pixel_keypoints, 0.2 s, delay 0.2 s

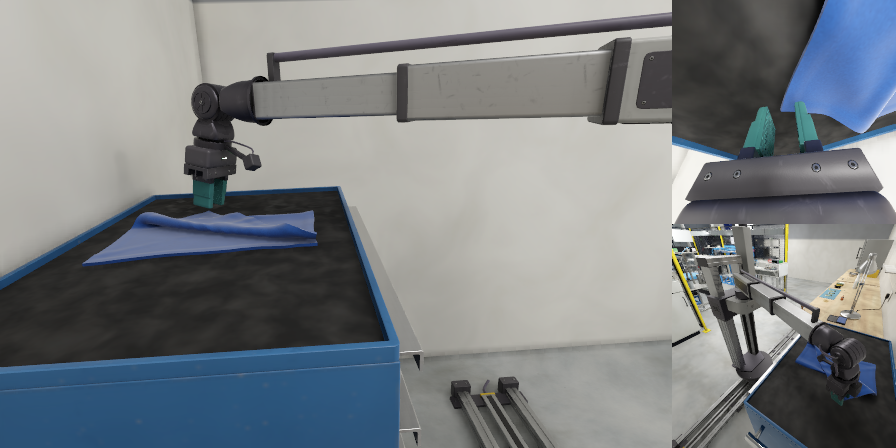R -252 -50 766, -16 95 29, -31 23 -92, 28. Base. Camera 1156, -4 -96 -29

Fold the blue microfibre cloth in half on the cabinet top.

R378379504 B500500500
